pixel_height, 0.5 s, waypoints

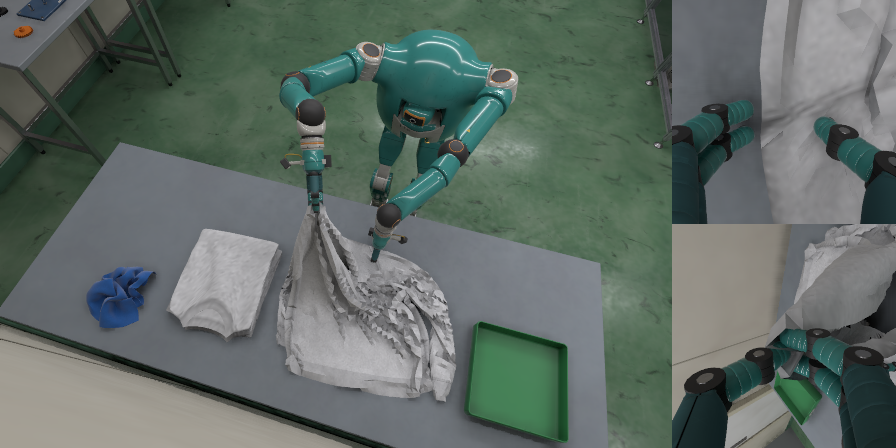R -45 837 495, 5 62 -79, -4 79 61, 0, tips 0 -3 142, 12 5 144, -12 8 145. L 147 1196 534, -6 100 -4, -28 -5 -96, 47, tips 0 33 146, 12 -32 147, -12 -32 147. Base. Camera 1218, 1 88 47, 100 -1 0

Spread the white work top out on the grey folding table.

R315206382t500517489i500486493m500483491 L375251018500500500490t500493498i500506498m500505499 B500500500
